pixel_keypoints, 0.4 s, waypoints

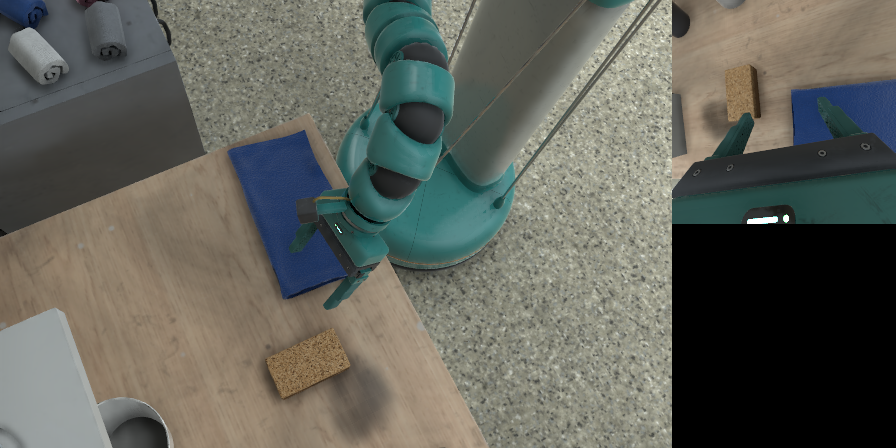R -29 69 881, -47 62 62, -51 -77 39, 90. Camera 938, 6 -34 -94

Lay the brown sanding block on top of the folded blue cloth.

R518600475500733460456640469
